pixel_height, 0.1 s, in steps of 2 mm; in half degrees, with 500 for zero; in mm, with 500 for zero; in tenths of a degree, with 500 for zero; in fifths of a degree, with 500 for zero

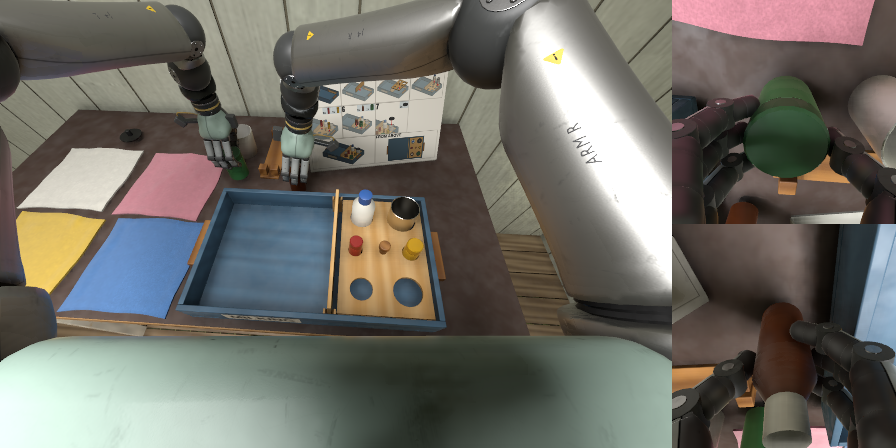R -108 481 465, -17 99 1, -5 0 -100, 40, tips 0 -29 145, 23 14 146, 0 28 146, -23 20 147. L -300 482 527, 0 100 0, 6 0 100, 53, tips 0 37 144, 23 -27 147, 0 -33 146, -23 -22 146. Base. Head 0 58. Camera 1366, 0 85 52, 100 0 0

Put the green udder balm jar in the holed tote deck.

R294164456500500500485t500526491i500486494m500485497r500485494 L227148455500500500485t500467489i500520494m500519496r500518494 B500500500
